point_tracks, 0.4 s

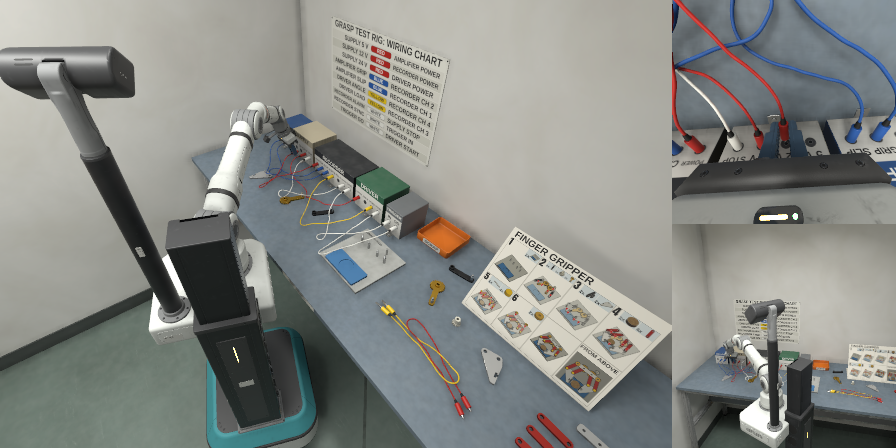R -204 -350 1779, 26 56 79, -60 -55 59, 13. Base. Camera 1015, 1 -73 -68
0: (283.4, 131.9, 1.685)
1: (294.5, 152.1, 1.770)
2: (290.9, 149.2, 1.789)
base: (0.000, 0.000, 0.000)

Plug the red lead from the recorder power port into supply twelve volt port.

0: (286.0, 131.3, 1.692)
1: (296.3, 150.9, 1.780)
2: (294.0, 149.1, 1.792)
